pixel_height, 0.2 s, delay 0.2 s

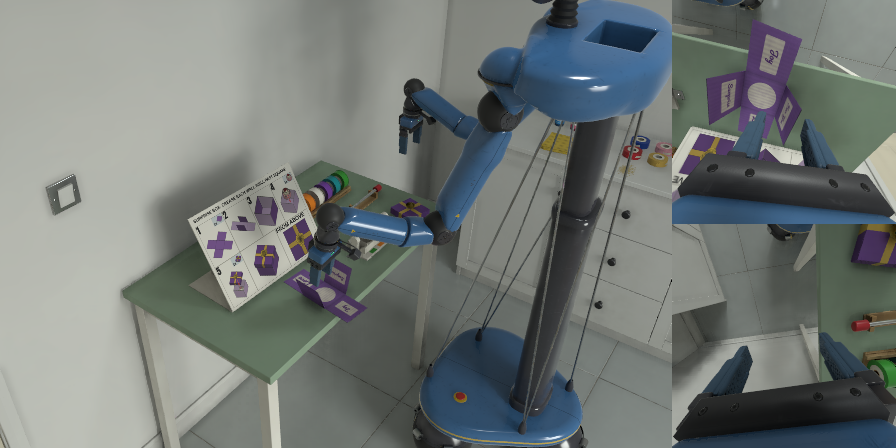R 286 1213 2256, 0 100 0, -56 0 -83, 94. L -32 1227 1505, -11 98 14, -57 5 -82, 50. Base. Camera 1356, 1 57 82, 100 -1 0

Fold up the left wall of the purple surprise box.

R409144142 L341280117517475509493 B500500500
